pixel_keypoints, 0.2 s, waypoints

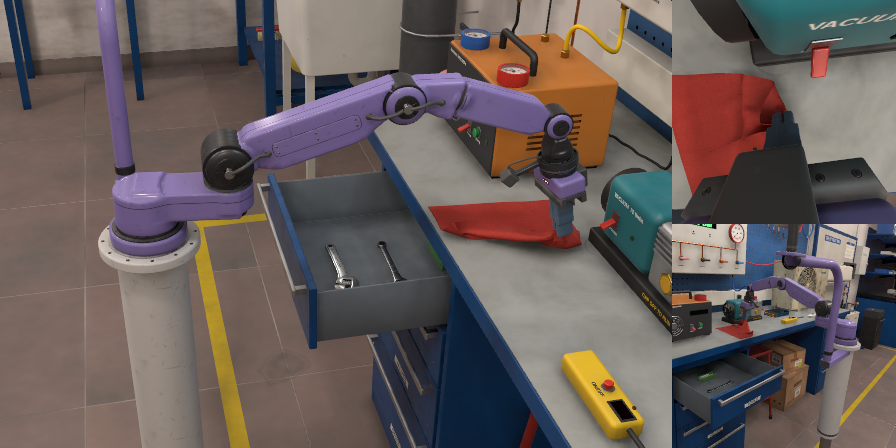R 406 5 1604, 20 81 55, 30 48 -82, 2. Camera 1136, 1 -85 -53

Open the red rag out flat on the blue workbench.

R723439496725520495730527497
